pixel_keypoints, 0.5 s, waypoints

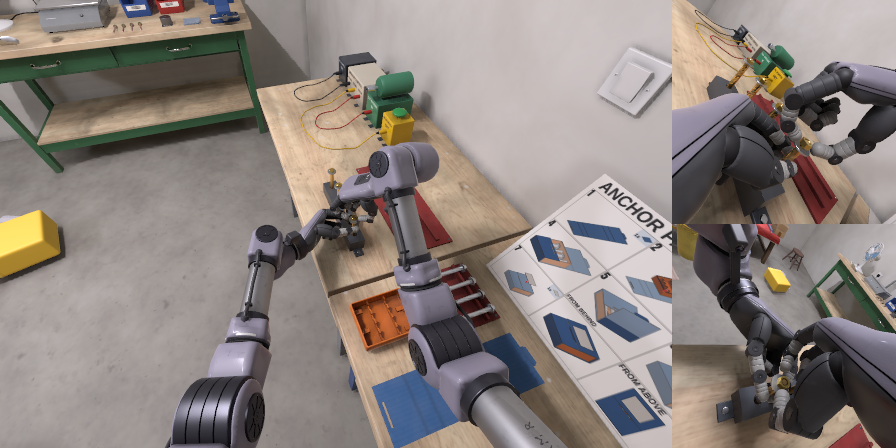R 43 -13 724, 1 61 79, -92 -30 24, 11, tips 15 28 108, 22 65 109, 5 44 74, -11 40 66, -27 38 59. L 44 5 743, 99 8 14, 2 78 -62, 2, tips 15 -39 124, 21 -55 125, 5 -56 125, -12 -43 56, -28 -40 51. Base. Head -16 52. Camera 1457, 0 -62 -78

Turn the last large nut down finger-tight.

R519435499523489504508490492t500500500i500500500m500500500r500500500l500500500 L468496500516506503515498497t503484495i499508497m500511495r500500500l500500500 B499500500
